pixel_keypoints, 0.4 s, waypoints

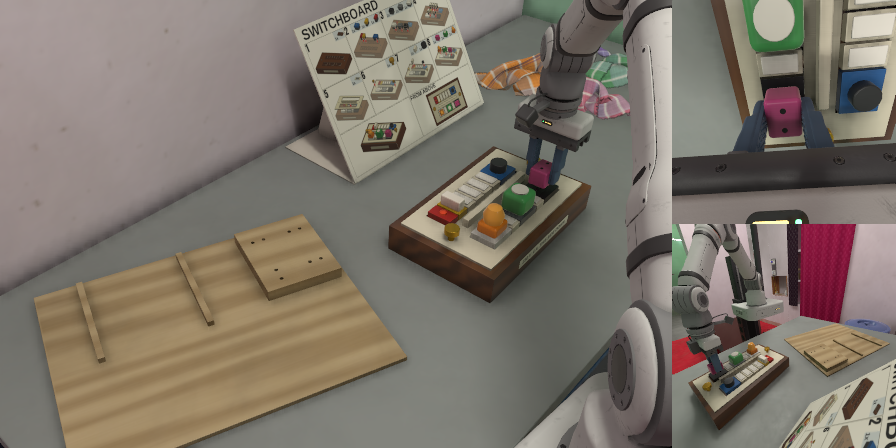R 350 -88 1215, 1 78 63, -75 -41 52, 31. Base. Camera 788, -1 -78 -62

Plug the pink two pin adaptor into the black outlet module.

R714343510712440512692428507 B500500500
